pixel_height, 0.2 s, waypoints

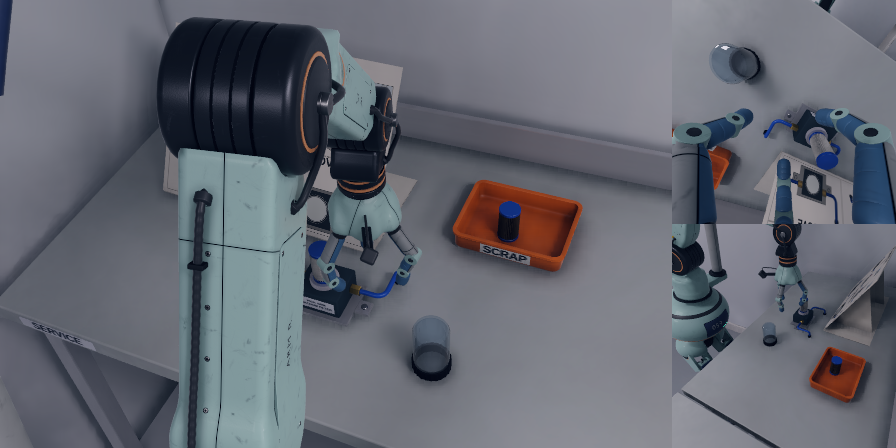R -30 779 698, 0 100 0, -89 0 46, 79, tips 0 -47 146, 41 24 146, -41 24 147. Base. Camera 917, -7 70 71, 100 10 0

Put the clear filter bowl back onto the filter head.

R398285132501466500501t500500500i501500500m500500500 B499500500
